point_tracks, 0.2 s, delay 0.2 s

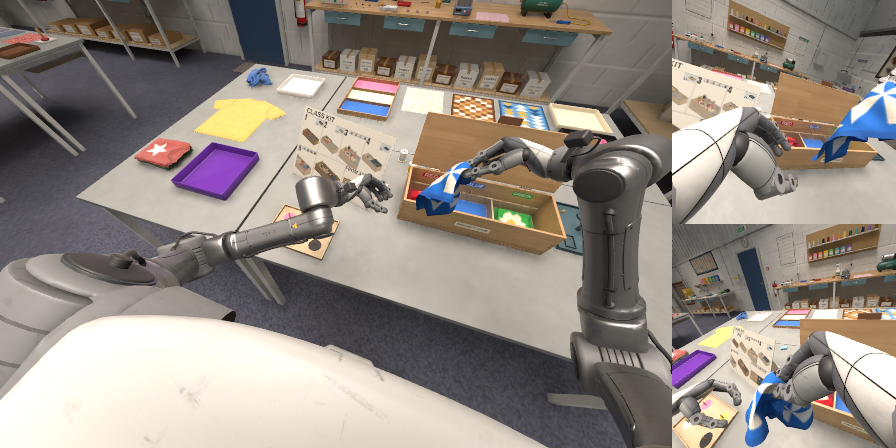R 315 -125 530, -69 31 65, 18 -81 57, 0, tips 17 42 135, 25 55 136, 7 55 137, -12 51 131. L 143 -63 653, 78 49 39, -25 82 -52, 36, tips 14 -25 134, 25 -77 135, 7 -77 135, -11 -77 131. Base. Head 20 54. Camera 743, 0 -58 -82
0: (532.4, 142.7, 0.451)
1: (468.7, 173.0, 0.524)
2: (467.4, 167.3, 0.535)
3: (0.017, 0.042, 0.135)
4: (0.025, 0.055, 0.136)
5: (0.007, 0.055, 0.137)
6: (-0.012, 0.051, 0.131)
10: (353.3, 178.0, 0.607)
11: (382.9, 208.7, 0.639)
12: (385.5, 194.1, 0.668)
13: (0.014, -0.025, 0.134)
14: (0.025, -0.077, 0.135)
15: (0.007, -0.077, 0.135)
16: (-0.011, -0.077, 0.131)
base: (0.000, 0.000, 0.000)
head: (0.351, 0.951)

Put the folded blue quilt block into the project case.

0: (532.6, 142.8, 0.451)
1: (468.9, 173.0, 0.524)
2: (467.6, 167.4, 0.535)
3: (0.020, 0.069, 0.124)
4: (0.022, 0.042, 0.130)
5: (0.006, 0.045, 0.132)
10: (366.5, 189.0, 0.615)
11: (401.4, 210.3, 0.646)
12: (398.6, 195.6, 0.677)
13: (0.014, -0.025, 0.133)
15: (0.006, -0.077, 0.135)
